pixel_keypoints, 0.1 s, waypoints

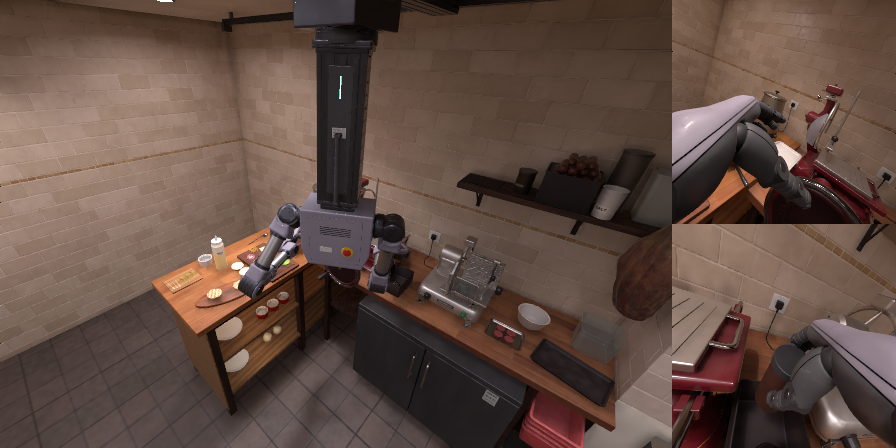R 406 203 1815, 7 66 75, 86 -42 29, 45, tips 15 15 124, 23 74 125, 5 75 125, -13 68 122, -33 69 109. L -153 67 1663, 81 17 56, 28 73 -63, 96, tips 15 12 123, 26 -105 124, 5 -106 125, -16 -106 122, -40 -102 103. Base. Camera 2211, 3 -86 -50

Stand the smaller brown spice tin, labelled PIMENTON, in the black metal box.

R562533508557551509563547506t503523496i499489498m500492498r500500500l500500500 L455510500476526500471505500 B500500500
